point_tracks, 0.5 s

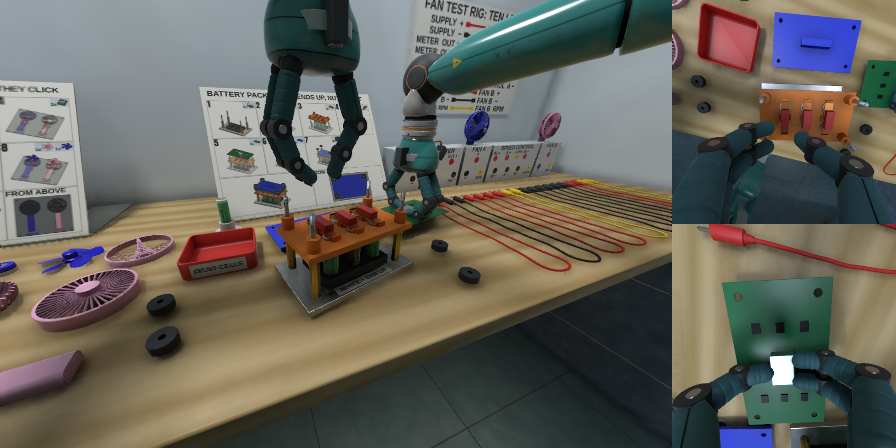R 146 -22 465, 0 91 42, 55 35 -76, 16, tips 0 -18 129, 12 15 130, -12 15 130. L -18 -64 249, 0 90 43, 84 -23 49, 21, tips 0 20 146, 12 -18 146, -12 -18 146. Head -6 25. Camera 201, 0 -91 -42
0: (414.3, 152.0, 0.414)
1: (398.9, 209.5, 0.478)
2: (412.7, 215.0, 0.451)
3: (0.000, -0.018, 0.129)
4: (0.012, 0.015, 0.130)
5: (-0.012, 0.015, 0.130)
10: (314.0, 27.4, 0.197)
11: (333.9, 163.6, 0.259)
12: (301.9, 167.5, 0.239)
13: (0.000, 0.020, 0.146)
14: (0.012, -0.018, 0.146)
15: (-0.012, -0.018, 0.146)
head: (-0.104, 0.436)

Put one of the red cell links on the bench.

0: (413.7, 158.0, 0.418)
1: (401.1, 215.4, 0.477)
2: (409.2, 218.8, 0.460)
3: (0.000, -0.005, 0.122)
4: (0.012, 0.004, 0.125)
5: (-0.012, 0.003, 0.124)
10: (316.5, 49.8, 0.204)
11: (334.9, 177.4, 0.265)
12: (304.3, 182.2, 0.245)
13: (0.000, 0.019, 0.146)
14: (0.012, -0.017, 0.146)
